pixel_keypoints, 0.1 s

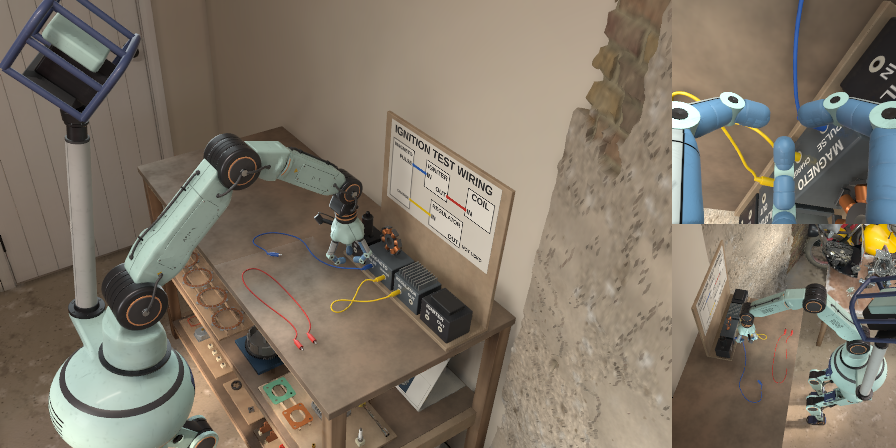R 39 99 1871, 7 78 62, 86 -36 35, 26, tips 0 -21 133, 18 10 133, -18 11 132. Base. Camera 1258, 1 -81 -59

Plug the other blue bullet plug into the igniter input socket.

R503494499497550497514540499t500501500i500500500m501500500 B500500500
